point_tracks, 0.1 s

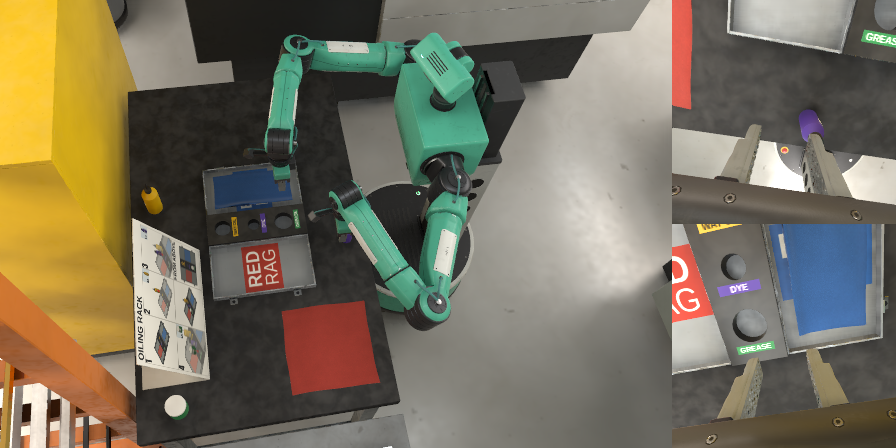R -171 -136 1927, -5 46 89, -16 -88 44, 44. L 15 20 1872, -6 46 89, -15 -88 45, 44. Base. Camera 1842, 6 -46 -89
0: (278.9, 158.0, 1.820)
1: (281.3, 188.0, 1.913)
2: (278.8, 170.5, 1.941)
10: (342.7, 210.8, 1.766)
11: (338.3, 220.4, 1.886)
12: (341.7, 239.3, 1.858)
base: (0.000, 0.000, 0.000)

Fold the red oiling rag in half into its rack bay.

0: (278.9, 158.2, 1.820)
1: (281.2, 188.2, 1.913)
2: (278.8, 170.7, 1.941)
10: (342.7, 211.1, 1.765)
11: (338.3, 220.6, 1.886)
12: (341.7, 239.6, 1.858)
base: (-0.001, 0.053, 0.000)
